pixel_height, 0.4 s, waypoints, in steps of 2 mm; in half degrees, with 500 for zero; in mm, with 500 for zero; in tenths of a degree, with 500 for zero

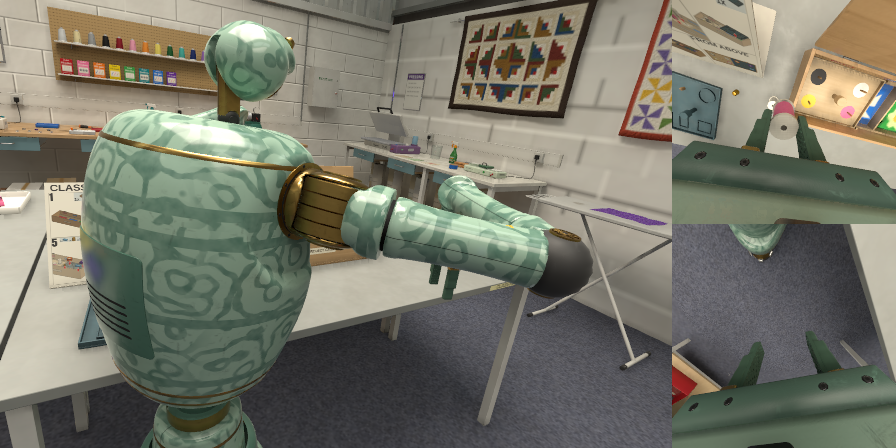R 278 368 752, 0 100 0, -18 0 98, 59. L -308 275 1167, 0 100 -1, 84 1 54, 34. Base. Camera 1368, 3 31 95, 99 -10 0

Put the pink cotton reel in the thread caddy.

R440285501500500500500 L275194528500500499466 B500500500
